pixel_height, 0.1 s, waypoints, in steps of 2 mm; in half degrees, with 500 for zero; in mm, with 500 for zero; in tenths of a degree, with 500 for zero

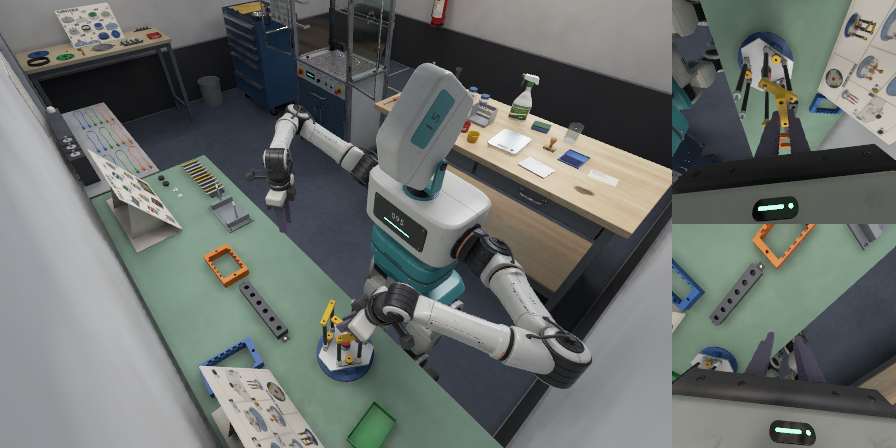R -168 825 819, 0 100 0, 22 0 98, 37. L 22 821 452, -40 87 29, -61 -2 -79, 15. Base. Camera 1935, 0 71 70, 100 0 0

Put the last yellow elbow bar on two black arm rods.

R285223555500502500500 L360299552501523499485 B500500500
